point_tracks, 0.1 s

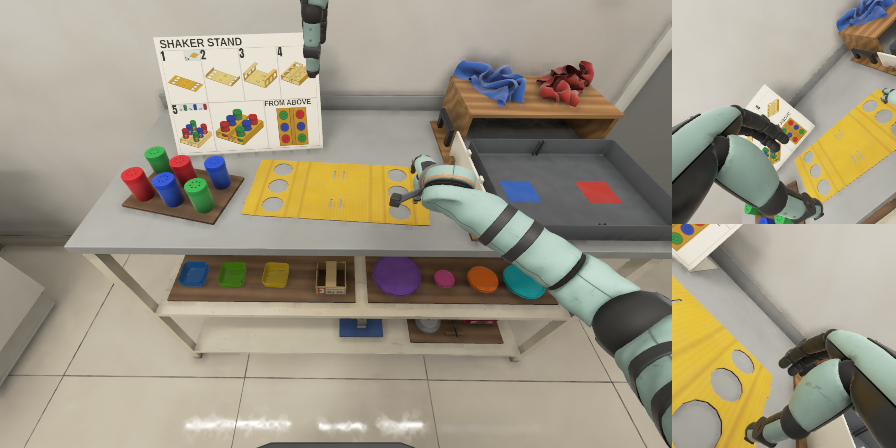R 179 -89 688, 3 32 95, 8 -94 32, 62, tips 13 2 105, 18 75 106, 3 77 105. L -22 -185 319, 0 61 79, -1 79 -61, 62, tips 13 -2 105, 18 -76 106, 3 -77 105. Base. Head 0 42. Camera 1368, 0 -65 -76
0: (428.7, 154.9, 0.574)
1: (414.9, 200.1, 0.675)
2: (414.7, 167.2, 0.701)
3: (0.013, 0.002, 0.105)
4: (0.018, 0.075, 0.106)
5: (0.003, 0.077, 0.105)
10: (303.5, -129.1, 0.224)
11: (311.2, 64.7, 0.294)
12: (315.4, 29.9, 0.344)
13: (0.013, -0.002, 0.105)
14: (0.018, -0.076, 0.106)
15: (0.003, -0.077, 0.105)
base: (0.000, 0.000, 0.000)
head: (-0.001, 0.733)

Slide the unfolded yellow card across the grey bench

0: (426.8, 158.2, 0.581)
1: (413.3, 198.3, 0.684)
2: (413.2, 173.9, 0.704)
3: (0.013, 0.014, 0.105)
4: (0.018, 0.064, 0.106)
5: (0.003, 0.065, 0.105)
10: (290.8, -36.7, 0.283)
11: (300.6, 100.4, 0.363)
12: (304.6, 72.6, 0.398)
13: (0.013, -0.013, 0.105)
14: (0.018, -0.065, 0.106)
15: (0.003, -0.065, 0.105)
